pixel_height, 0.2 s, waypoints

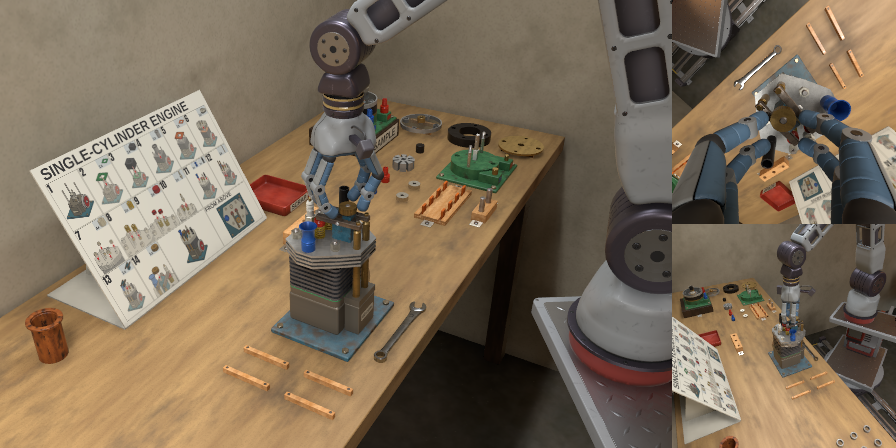R 11 529 944, 0 100 0, -91 0 -40, 33, tips 18 -24 147, 18 25 146, -18 25 147, -18 -25 146. Base. Camera 761, 0 52 86, 100 0 0

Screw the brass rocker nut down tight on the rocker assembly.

R337202232500438500501t500500499i500500500m500500500r500500500 B500500500
